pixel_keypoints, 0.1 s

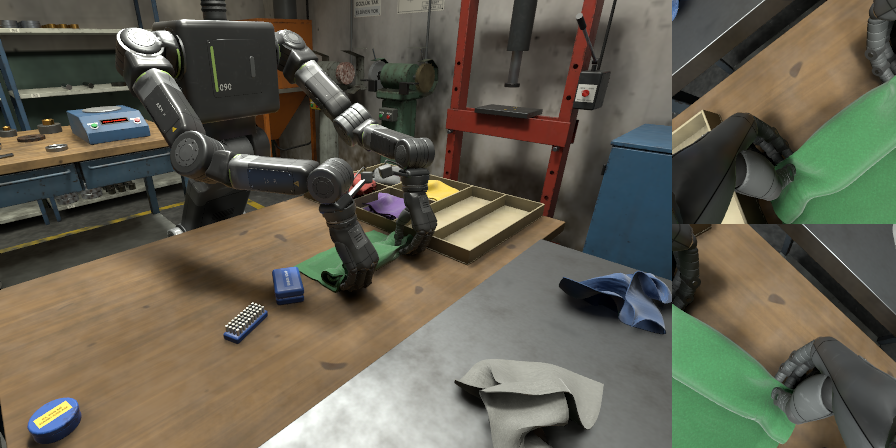R 31 107 830, -23 67 71, 73 60 -33, 5, tips 17 41 122, 21 62 125, 4 60 125, -13 57 122, -28 58 109. L 157 52 950, -36 72 59, -57 -67 47, 5, tips 17 -41 122, 22 -61 125, 4 -60 125, -13 -56 122, -28 -57 110. Base. Camera 1272, -2 -91 -42

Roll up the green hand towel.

R530520498511571496518579499t501522489i500484494m501492497r500499499 L588476498562528496567535499t502476489i499518493m500508497r500501499l500500500 B500500500
